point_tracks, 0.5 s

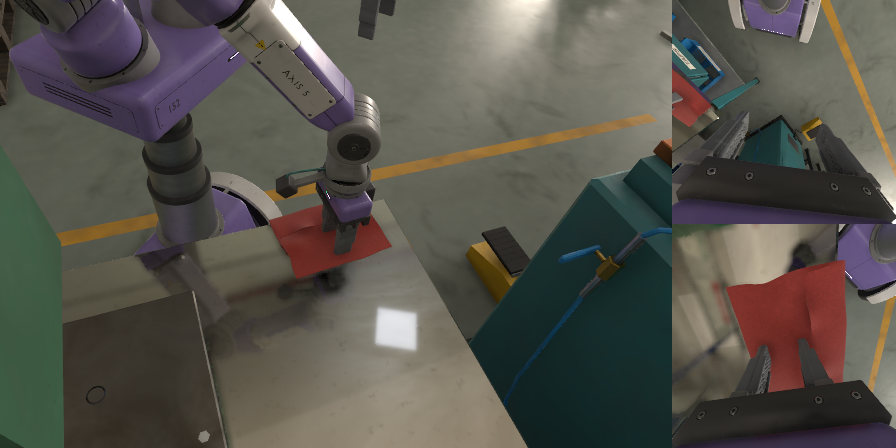R 1 19 755, -10 63 77, -41 -73 55, 40. L 75 -371 817, -10 63 77, 41 -68 61, 94. Camera 607, 10 -63 -77
0: (343.8, 184.3, 0.663)
1: (343.2, 248.3, 0.738)
2: (328.4, 221.6, 0.771)
10: (388.7, -55.8, 0.725)
11: (387.0, 5.4, 0.852)
12: (364.7, 30.9, 0.783)

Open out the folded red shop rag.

0: (329.7, 170.1, 0.680)
1: (329.0, 233.4, 0.757)
2: (317.1, 207.1, 0.790)
10: (388.8, -55.9, 0.725)
11: (387.0, 5.3, 0.852)
12: (364.8, 30.9, 0.783)
